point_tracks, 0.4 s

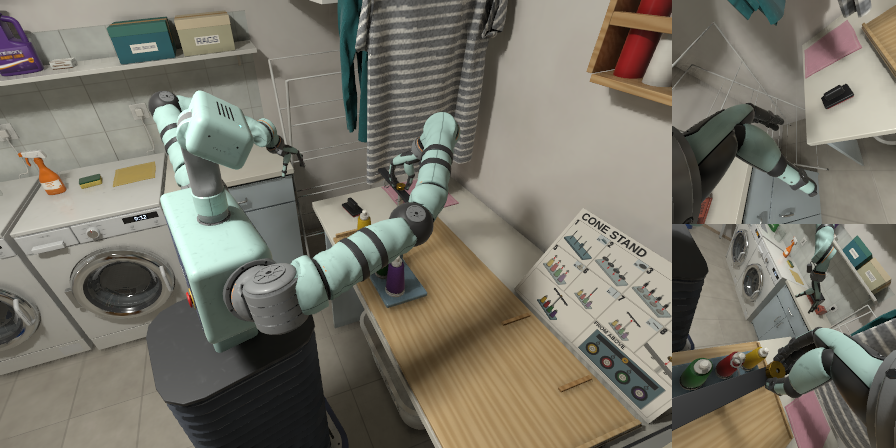R 185 -113 1031, 6 80 60, -77 -34 53, 21, tips 13 20 105, 20 55 106, 6 54 106. L -157 -198 1331, 6 80 60, -63 49 -60, 81, tips 13 10 103, 18 -89 104, 3 -90 105. Base. Camera 861, -6 -80 -60
0: (402.3, 144.2, 0.959)
1: (406.4, 185.5, 1.020)
2: (393.8, 181.4, 1.042)
3: (0.013, 0.020, 0.105)
4: (0.020, 0.055, 0.106)
5: (0.006, 0.054, 0.106)
10: (287.9, 138.2, 1.260)
11: (282.4, 174.6, 1.301)
12: (301.7, 163.6, 1.362)
13: (0.013, 0.010, 0.103)
14: (0.018, -0.089, 0.104)
15: (0.003, -0.090, 0.105)
base: (0.000, 0.000, 0.000)

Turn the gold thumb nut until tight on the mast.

0: (402.6, 144.3, 0.958)
1: (401.7, 185.7, 1.021)
2: (398.7, 181.5, 1.040)
3: (0.015, 0.036, 0.101)
4: (0.019, 0.047, 0.103)
5: (0.005, 0.048, 0.102)
10: (288.0, 138.2, 1.259)
11: (282.5, 174.6, 1.300)
12: (301.8, 163.6, 1.361)
